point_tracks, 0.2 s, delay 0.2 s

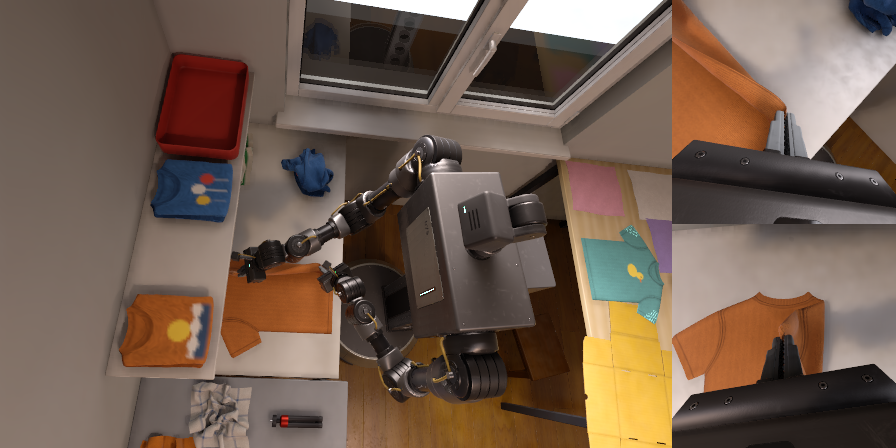R -326 168 1327, -62 36 70, -20 -93 30, 4. L -46 162 1412, -46 -23 86, 82 -49 30, 3. Base. Camera 1434, 14 -33 -93
0: (257.1, 261.8, 1.243)
1: (241.0, 275.2, 1.323)
2: (240.1, 268.6, 1.330)
10: (337.4, 279.0, 1.309)
11: (324.9, 265.6, 1.416)
12: (319.7, 268.9, 1.409)
base: (0.000, 0.000, 0.000)

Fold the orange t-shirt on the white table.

0: (257.3, 272.8, 1.264)
1: (240.9, 286.3, 1.342)
2: (239.7, 279.2, 1.349)
10: (337.5, 284.5, 1.320)
11: (324.3, 270.0, 1.424)
12: (319.8, 272.9, 1.418)
